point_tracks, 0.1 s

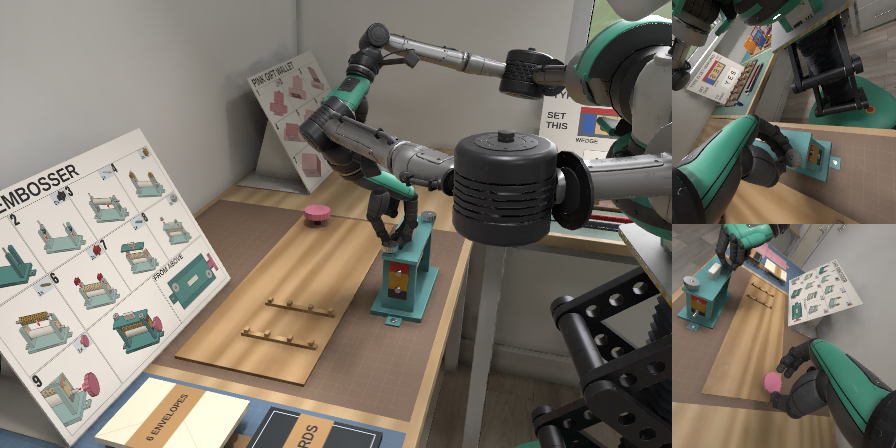R 27 -159 1255, -1 91 41, -58 33 -74, 28, tips 15 25 124, 23 69 126, 6 68 126, -10 40 66, -21 39 60. L 84 26 970, -3 90 44, -91 16 -38, 0, tips 7 -46 119, 23 -60 125, 6 -57 123, -10 -43 56, -22 -42 51. Base. Camera 1295, 1 -91 -42
0: (349.3, 85.3, 1.206)
1: (354.8, 141.8, 1.273)
2: (341.3, 147.4, 1.237)
3: (0.015, 0.025, 0.124)
4: (0.023, 0.069, 0.126)
5: (0.006, 0.068, 0.126)
6: (-0.010, 0.040, 0.066)
7: (-0.021, 0.039, 0.060)
10: (393.8, 168.1, 0.917)
11: (382.9, 240.7, 0.966)
12: (394.1, 238.6, 0.974)
13: (0.007, -0.046, 0.119)
14: (0.023, -0.060, 0.125)
15: (0.006, -0.057, 0.123)
16: (-0.010, -0.043, 0.056)
17: (-0.022, -0.042, 0.051)
base: (0.000, 0.000, 0.000)

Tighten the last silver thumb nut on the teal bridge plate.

0: (349.0, 85.1, 1.203)
1: (354.6, 141.7, 1.271)
2: (341.1, 147.3, 1.235)
3: (0.014, 0.024, 0.124)
10: (393.7, 170.5, 0.910)
11: (383.2, 242.5, 0.963)
12: (396.1, 243.2, 0.961)
13: (0.016, -0.043, 0.122)
14: (0.023, -0.057, 0.124)
15: (0.006, -0.056, 0.124)
16: (-0.010, -0.043, 0.055)
17: (-0.021, -0.041, 0.051)
base: (0.000, 0.000, 0.001)
